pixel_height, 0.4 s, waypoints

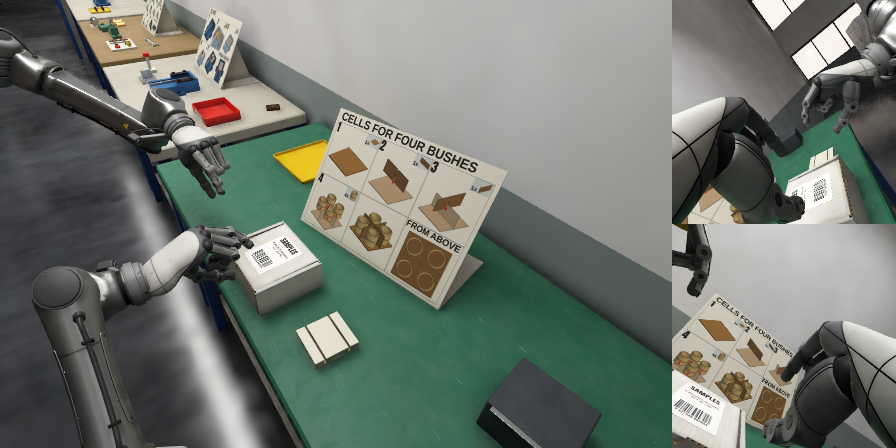R -172 464 472, 65 64 41, 54 -77 35, 31, tips 13 18 134, 16 83 136, 7 47 80, -11 43 71. L -248 436 644, 40 82 -42, -57 57 59, 31, tips 13 -18 134, 16 -84 136, 7 -47 81, -11 -43 71. Base. Camera 624, 0 63 78, 100 0 0

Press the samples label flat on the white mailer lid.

done
